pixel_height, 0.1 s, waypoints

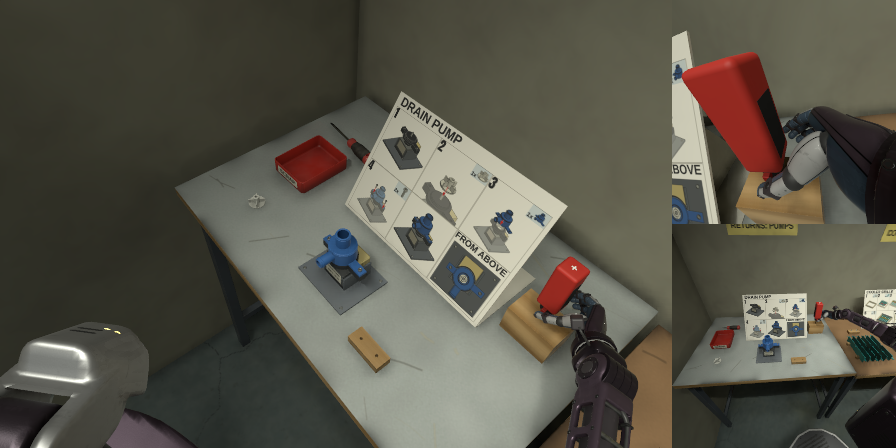R 406 782 461, -38 57 73, 88 0 47, 72, tips 12 -4 104, 18 80 105, 3 80 105, -10 81 102, -24 82 89. Base. Camera 891, 0 77 64, 100 0 0

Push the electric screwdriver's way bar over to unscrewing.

R558304109500500500496t501504501i500500500m500501500r500500500l500500500 B500500500
